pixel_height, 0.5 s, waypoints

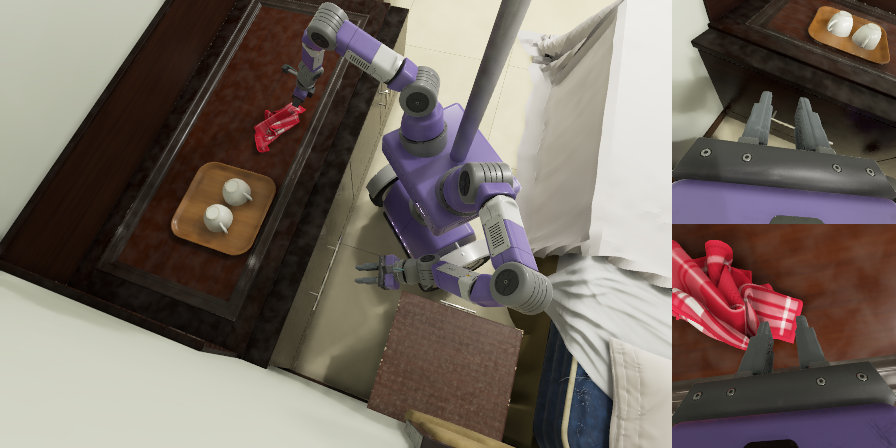R -269 1303 1072, -39 91 14, 33 0 94, 30. L -26 1205 312, -90 44 7, 8 0 100, 30. Camera 1478, -8 93 37, 100 8 0

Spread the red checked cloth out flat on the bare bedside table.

R297107136 L359273273
